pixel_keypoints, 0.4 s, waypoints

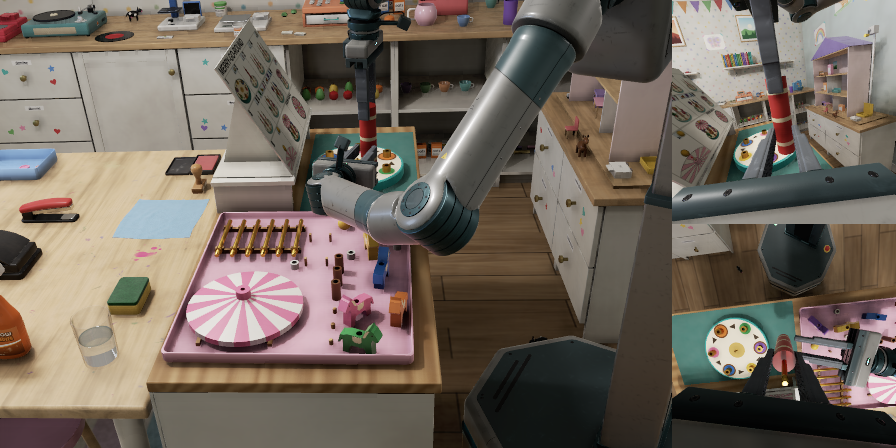R 69 -252 1547, 5 86 51, -32 50 -81, 37. L 65 -163 1561, 32 -41 86, 95 12 -30, 30. Base. Camera 1570, -5 -86 -50

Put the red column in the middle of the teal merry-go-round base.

R518246591520313584520323590 L490402462512415475495413472 B500500500
